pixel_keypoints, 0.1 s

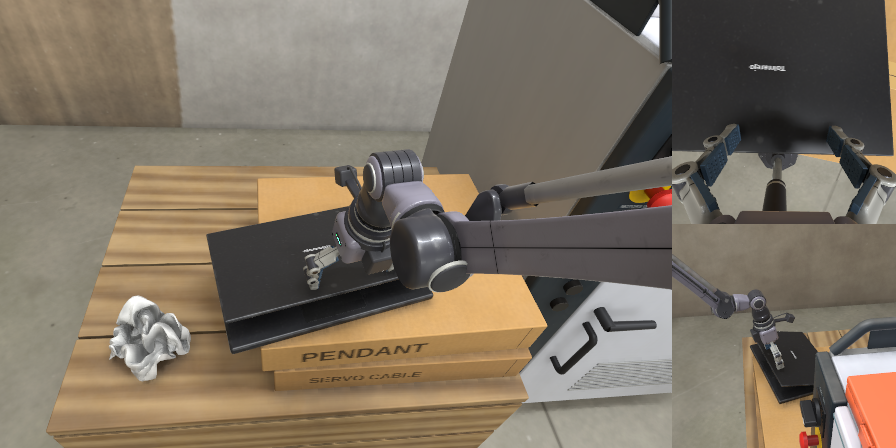R 22 73 643, -15 52 84, 94 -19 29, 106. Camera 1368, 9 -68 -72

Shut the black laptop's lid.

R531524512474597510552568510
